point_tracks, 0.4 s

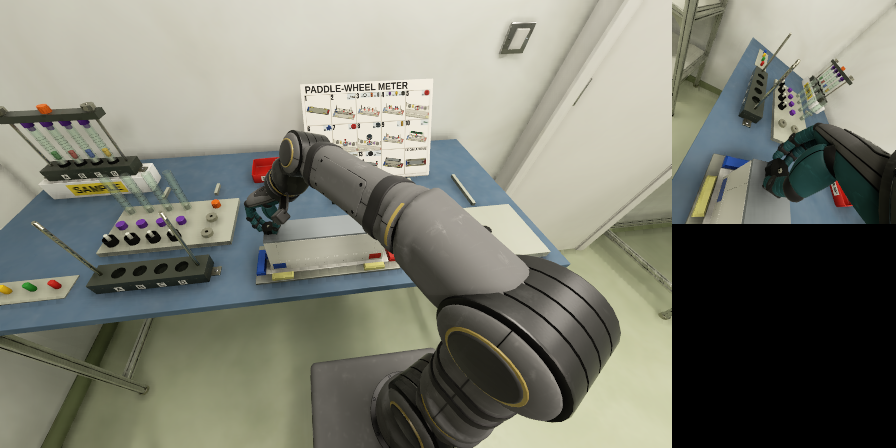R -144 6 528, 1 69 73, -92 -28 28, 21, tips 15 22 105, 21 55 105, 5 57 105. Base. Head -7 47. Camera 529, 0 -68 -73
0: (252.6, 179.6, 0.440)
1: (275.2, 228.5, 0.522)
2: (258.8, 223.0, 0.533)
3: (0.015, 0.022, 0.105)
4: (0.021, 0.055, 0.105)
5: (0.005, 0.057, 0.105)
base: (0.000, 0.000, 0.000)
head: (-0.119, 0.822)

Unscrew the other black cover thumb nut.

0: (253.1, 179.0, 0.441)
1: (272.7, 221.9, 0.535)
2: (261.1, 227.3, 0.524)
3: (0.013, 0.041, 0.099)
4: (0.019, 0.045, 0.103)
5: (0.005, 0.047, 0.102)
